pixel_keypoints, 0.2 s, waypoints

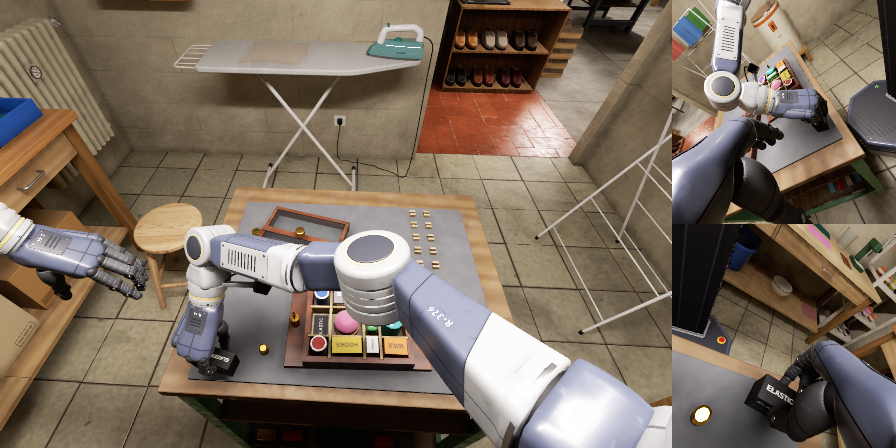R -229 258 632, 0 67 74, -29 71 -64, 16, tips 15 26 124, 15 68 125, 6 44 67, -10 40 59, -21 40 54. L -396 116 550, 0 67 74, -100 4 -4, 96, tips 15 12 123, 21 -106 124, 4 -106 125, -13 -107 122, -28 -104 102. Base. Camera 697, 0 -67 -74

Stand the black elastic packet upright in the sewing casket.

R360650475383683472377699486t501512497i501488497m500500497r500501497l500501498 L221536500 B500500500
